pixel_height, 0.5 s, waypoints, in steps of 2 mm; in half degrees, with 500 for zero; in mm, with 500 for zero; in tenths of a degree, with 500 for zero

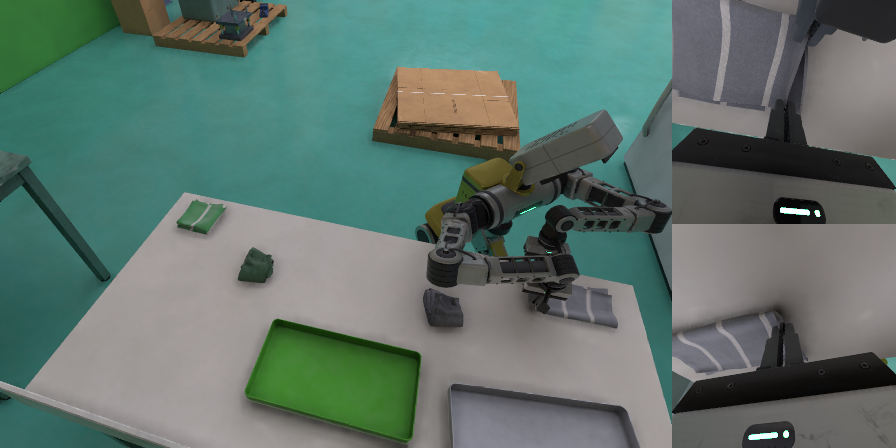R 581 981 599, 10 98 19, -96 4 29, 5. L 613 980 686, -4 98 -20, -96 2 29, 4. Base. Camera 1822, 0 74 68, 100 0 0

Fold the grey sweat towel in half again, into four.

R576296448500500502501 L574270448500500501503 B500500500
